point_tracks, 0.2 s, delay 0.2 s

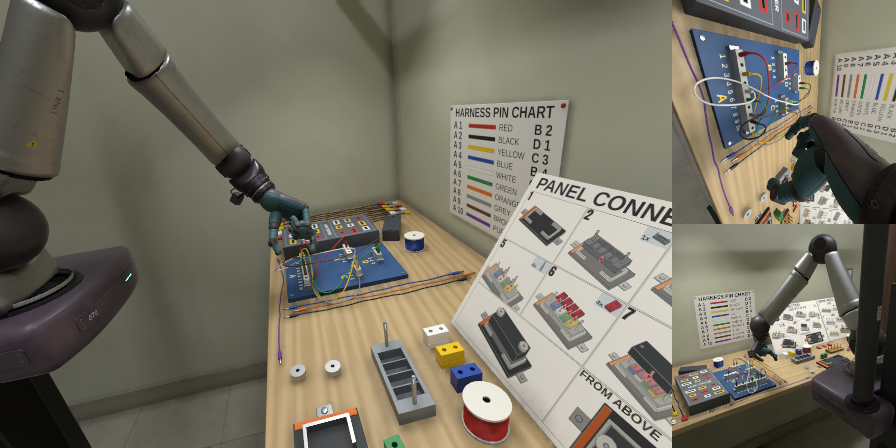R -88 56 686, 23 91 -33, 84 -2 55, 44, tips 15 6 120, 15 88 121, 7 44 75, -10 40 66, -21 39 60. Base. Camera 405, -12 -93 -35
0: (285.1, 200.0, 0.726)
1: (281.3, 249.5, 0.668)
2: (307.9, 247.7, 0.703)
3: (0.015, 0.006, 0.120)
4: (0.015, 0.088, 0.121)
5: (0.007, 0.044, 0.075)
6: (-0.010, 0.040, 0.066)
7: (-0.021, 0.039, 0.060)
base: (0.000, 0.000, 0.000)

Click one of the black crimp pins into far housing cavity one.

0: (282.5, 205.9, 0.678)
1: (280.2, 261.2, 0.628)
2: (302.9, 259.5, 0.678)
3: (0.014, 0.007, 0.120)
